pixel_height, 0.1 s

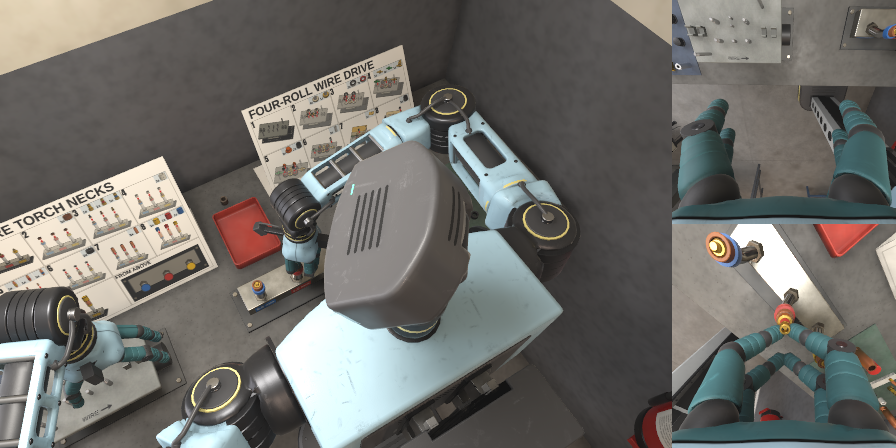R -81 920 443, 1 100 0, 21 0 98, 1, tips 17 -7 130, 19 11 131, -19 5 130, -19 -5 130. L -344 745 187, 0 100 0, 87 0 49, 112, tips 19 66 131, 19 -66 131, -19 -66 131, -19 66 131. Base. Camera 1079, -2 86 50, 100 2 0

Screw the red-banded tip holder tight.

R302263160500526500499t502515492i499477488m500480488r500521488 L116367333 B500500500
